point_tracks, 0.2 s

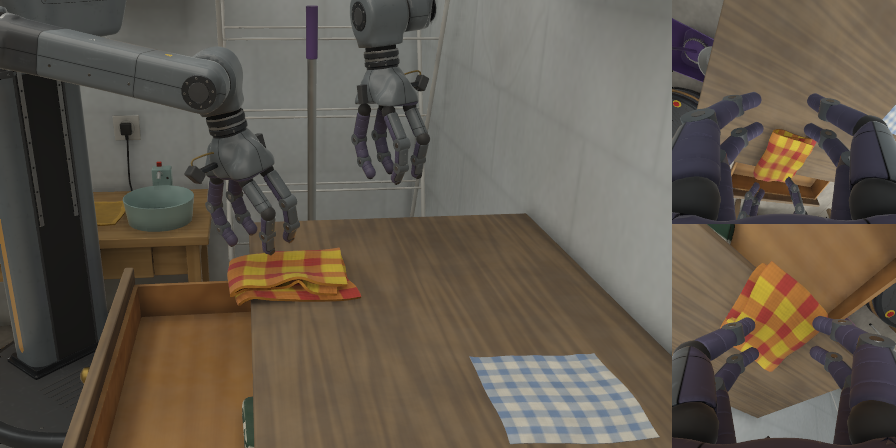R -126 17 1160, 21 90 39, -72 -12 68, 72, tips 22 -45 176, 22 46 176, -22 46 176, -22 -46 176. L 100 -97 1254, 12 95 27, 53 17 -83, 57, tips 22 38 176, 22 -38 176, -22 -38 176, -22 39 176. Camera 1314, 1 -93 -38
0: (238.5, 165.4, 1.113)
1: (276.7, 237.4, 1.129)
2: (240.2, 229.9, 1.191)
3: (0.022, -0.045, 0.176)
4: (0.022, 0.046, 0.176)
5: (-0.022, 0.046, 0.176)
6: (-0.022, -0.046, 0.176)
10: (385.0, 100.1, 1.222)
11: (405.1, 170.5, 1.222)
12: (379.2, 165.8, 1.287)
13: (0.022, 0.038, 0.176)
14: (0.022, -0.038, 0.176)
15: (-0.022, -0.038, 0.176)
16: (-0.022, 0.039, 0.176)

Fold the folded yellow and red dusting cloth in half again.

0: (219.9, 167.8, 1.108)
1: (267.7, 234.3, 1.127)
2: (228.8, 233.0, 1.185)
3: (0.022, -0.046, 0.176)
6: (-0.022, -0.045, 0.176)
10: (385.0, 100.0, 1.222)
11: (405.2, 170.4, 1.222)
12: (379.1, 165.7, 1.287)
13: (0.022, 0.039, 0.176)
14: (0.022, -0.039, 0.176)
